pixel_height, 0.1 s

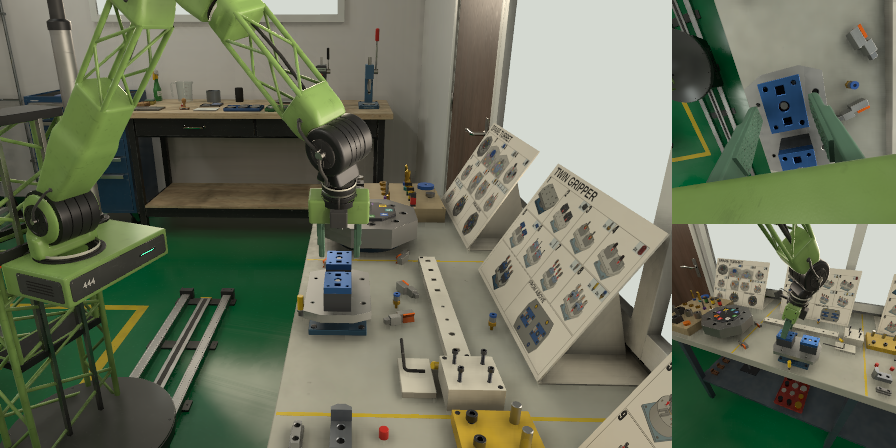R 7 414 942, 1 96 27, 100 0 -2, 58. Camera 535, 0 35 94, 100 0 0

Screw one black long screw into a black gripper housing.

R348249137495496499500
